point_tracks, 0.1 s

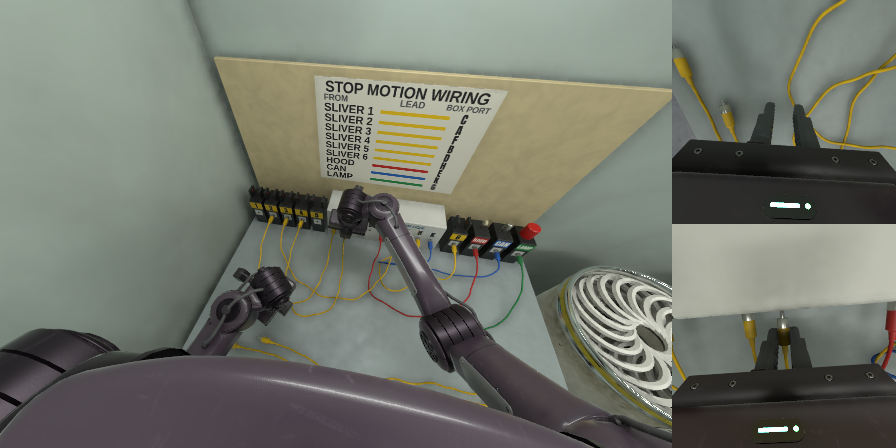R 32 31 750, -4 37 93, 97 22 -4, 13. L -167 227 621, -20 48 85, 54 -67 51, 22. Base. Head 10 52. Camera 679, 0 -61 -79
0: (348.2, 218.2, 0.639)
1: (339.8, 231.2, 0.751)
2: (349.5, 233.4, 0.749)
10: (272.8, 295.9, 0.518)
11: (279.6, 298.4, 0.631)
12: (269.3, 311.4, 0.610)
base: (0.000, 0.000, 0.000)
head: (0.175, 0.906)

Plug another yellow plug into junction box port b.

0: (348.2, 218.2, 0.639)
1: (341.7, 231.6, 0.751)
2: (347.6, 232.9, 0.750)
10: (269.8, 309.1, 0.504)
11: (275.0, 310.5, 0.615)
12: (266.1, 325.6, 0.591)
